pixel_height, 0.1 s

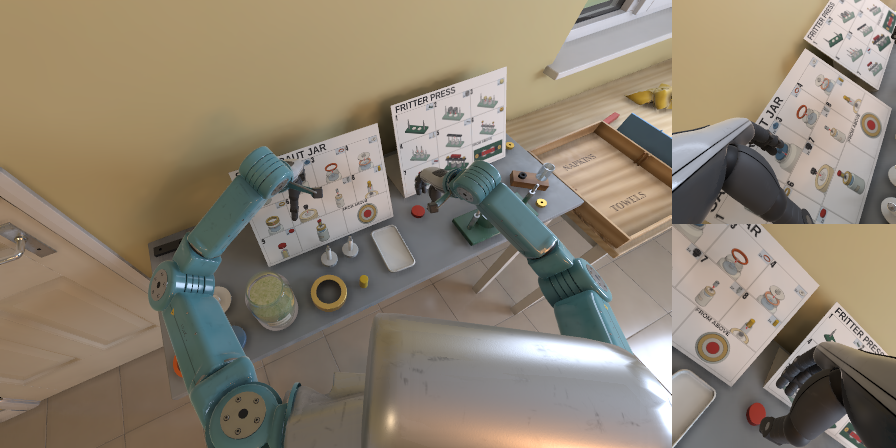R 218 685 520, -1 100 6, -30 -6 95, 40, tips 15 19 124, 21 73 125, 4 74 125. L -113 593 466, 0 100 0, -5 0 -100, 96, tips 15 12 123, 21 -106 124, 4 -106 125. Base. Camera 846, -3 84 54, 100 4 0

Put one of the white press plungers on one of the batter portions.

R406203161499496500500t500501500i500502500m501500500 L297194253 B500500500
